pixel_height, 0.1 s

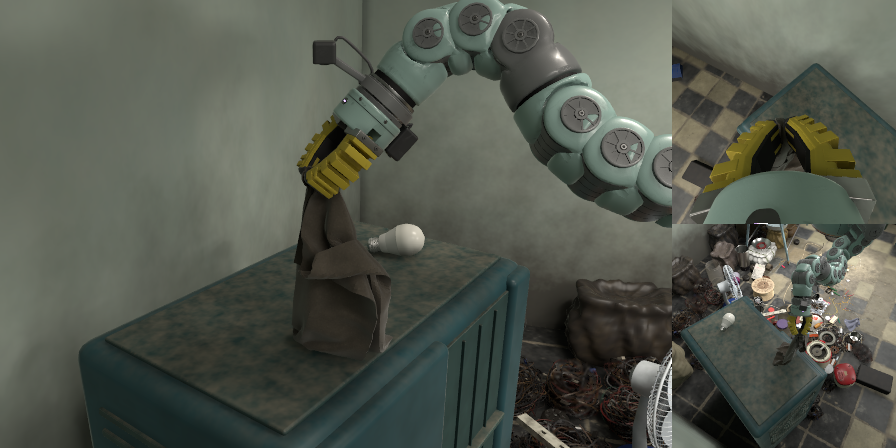R -21 176 642, -67 74 -10, -29 -14 95, 4. Camera 427, 0 34 94, 100 0 0

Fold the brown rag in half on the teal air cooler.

R302192236499500500502
